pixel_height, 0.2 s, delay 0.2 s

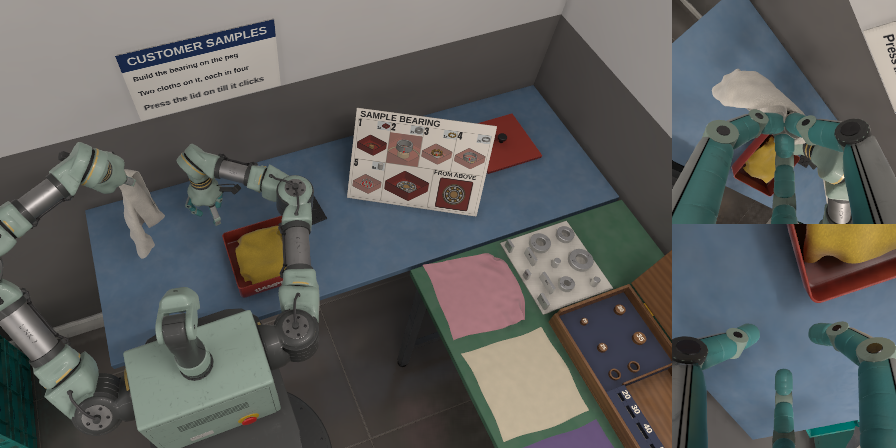R -360 1430 951, 0 100 0, -49 0 -87, 50, tips 0 -33 147, 29 17 147, -28 16 147. L -524 1133 857, -9 85 52, -16 -53 83, 2, tips 0 10 144, 7 -3 143, -8 -4 143. Base. Camera 1560, 0 84 54, 100 -1 0

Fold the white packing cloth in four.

R210211130500500500499t500501500i500500500m501500500 L117176427500500500499t500488493i483509488m517510488 B500500500
